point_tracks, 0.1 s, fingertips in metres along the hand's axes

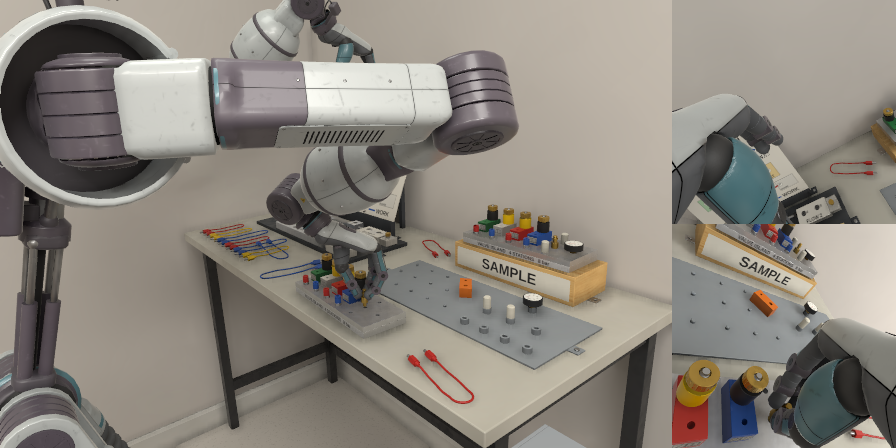R 57 144 1091, 14 97 21, 99 -13 -5, 0, tips 21 47 153, 33 66 154, 9 70 155. L 53 -347 1306, 7 96 29, -78 23 -58, 119, tips 22 14 152, 30 -130 154, 6 -130 154. Camera 1372, -7 -96 -29
0: (354.0, 236.2, 1.065)
1: (356.8, 290.0, 1.092)
2: (366.2, 288.8, 1.090)
3 thumb: (0.021, 0.047, 0.153)
4 index: (0.033, 0.066, 0.154)
5 middle: (0.009, 0.070, 0.155)
10: (352.7, 40.0, 1.272)
11: (334.5, 91.2, 1.266)
12: (375.3, 87.0, 1.346)
13 thumb: (0.022, 0.014, 0.152)
14 index: (0.030, -0.130, 0.154)
15 middle: (0.006, -0.130, 0.154)

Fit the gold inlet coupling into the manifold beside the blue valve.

0: (354.6, 237.7, 1.065)
1: (357.4, 291.5, 1.091)
2: (366.6, 290.3, 1.090)
3 thumb: (0.020, 0.052, 0.152)
4 index: (0.033, 0.065, 0.154)
5 middle: (0.008, 0.064, 0.152)
10: (352.7, 39.9, 1.272)
11: (334.5, 91.1, 1.266)
12: (375.3, 86.9, 1.346)
